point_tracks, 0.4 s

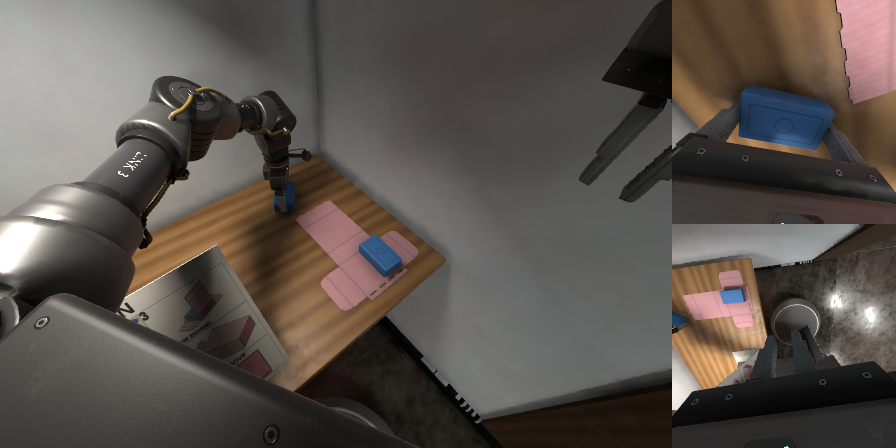R 251 -42 244, 0 63 77, 71 55 -45, 22. L -163 -92 863, 0 64 77, 7 77 -64, 104. Base. Head 20 50. Camera 628, 0 -64 -77
0: (787.9, 10.5, 0.151)
1: (588.9, 165.6, 0.253)
2: (643.4, 187.6, 0.235)
10: (277.2, 163.6, 0.770)
11: (282.4, 208.5, 0.823)
12: (284.4, 181.0, 0.902)
base: (0.000, 0.000, 0.000)
head: (0.350, 0.880)

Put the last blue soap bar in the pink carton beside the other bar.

0: (787.9, 10.5, 0.151)
1: (588.9, 165.6, 0.253)
2: (643.3, 187.6, 0.235)
10: (276.4, 155.4, 0.741)
11: (282.3, 200.6, 0.799)
12: (283.5, 175.9, 0.869)
